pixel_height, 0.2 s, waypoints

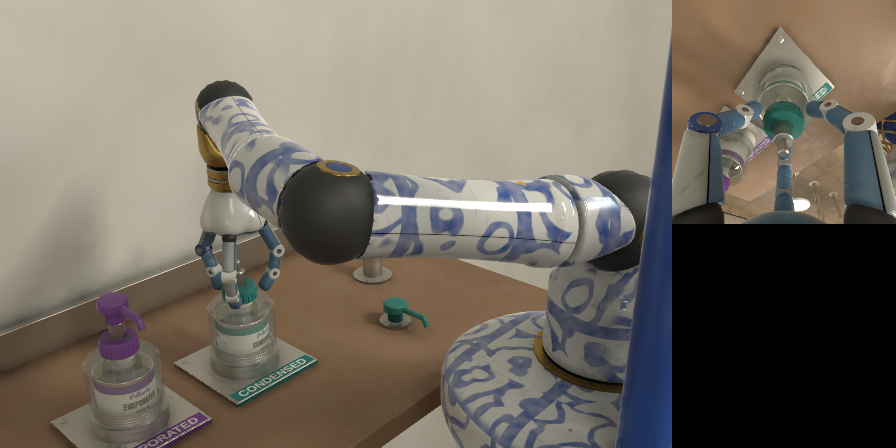R -149 486 963, 0 100 -1, 84 -1 -55, 57, tips 0 -37 147, 32 18 147, -32 19 146. Base. Camera 615, -1 38 92, 100 3 0

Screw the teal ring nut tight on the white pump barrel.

R238286129500468501501t500500500i500500500m500500500
